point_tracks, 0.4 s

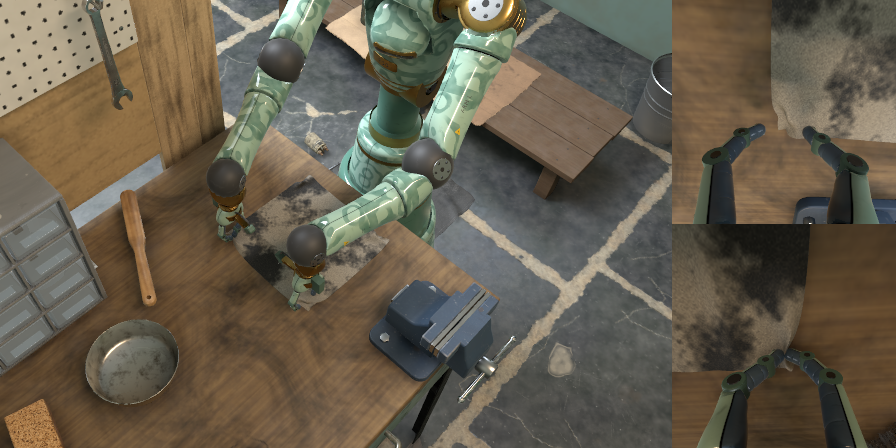R -200 21 1293, -6 58 81, -68 57 -46, 0, tips 0 -5 96, 0 5 97. L -54 134 1204, -5 58 81, 68 -58 45, 29, tips 0 20 97, 0 -20 97. Camera 1904, 6 -58 -81
0: (227.1, 195.9, 1.196)
1: (235.4, 231.1, 1.298)
2: (227.6, 237.2, 1.289)
3: (0.000, -0.005, 0.096)
4: (0.000, 0.005, 0.097)
10: (305.8, 262.2, 1.106)
11: (314.1, 289.3, 1.215)
12: (295.1, 306.4, 1.192)
13: (0.000, 0.020, 0.097)
14: (0.000, -0.020, 0.097)

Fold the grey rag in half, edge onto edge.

0: (227.4, 196.4, 1.199)
1: (235.7, 231.5, 1.301)
2: (228.0, 237.5, 1.292)
3: (0.000, 0.013, 0.086)
4: (0.000, -0.020, 0.080)
10: (305.5, 265.4, 1.118)
11: (313.9, 291.8, 1.227)
12: (294.9, 308.9, 1.205)
13: (0.000, 0.020, 0.096)
